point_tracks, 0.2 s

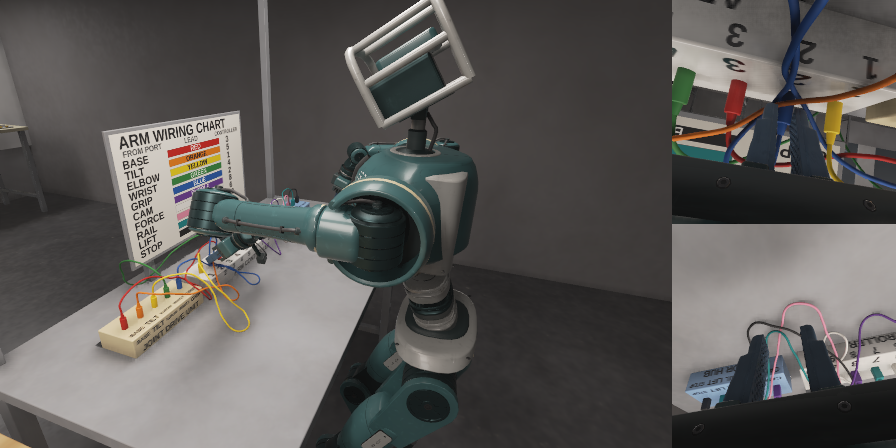R -3 -64 1304, -35 81 46, -33 35 -87, 30. L -365 99 1080, -76 45 46, -32 36 -88, 13. Base. Camera 598, 3 -92 -39
0: (346.6, 175.8, 1.248)
1: (336.6, 203.0, 1.326)
2: (331.9, 207.3, 1.282)
10: (237.7, 239.0, 1.025)
11: (208.3, 259.0, 1.066)
12: (215.2, 254.1, 1.095)
base: (0.000, 0.000, 0.000)

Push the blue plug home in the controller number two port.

0: (346.0, 175.8, 1.249)
1: (336.1, 203.0, 1.327)
2: (331.4, 207.3, 1.283)
10: (238.2, 242.7, 1.030)
11: (211.0, 262.5, 1.077)
12: (215.2, 259.5, 1.094)
